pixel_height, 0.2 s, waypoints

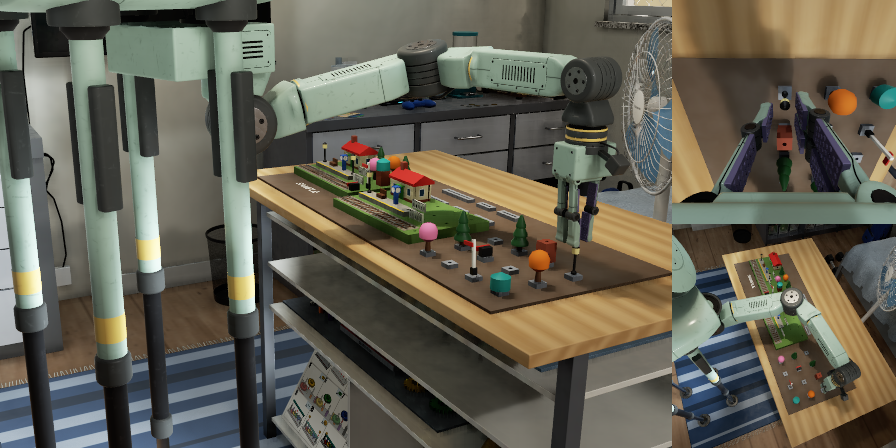R 393 390 1249, 0 100 0, -90 0 -44, 25. Base. Camera 478, 0 29 96, 100 0 0

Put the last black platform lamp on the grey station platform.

R576240071 B500499500
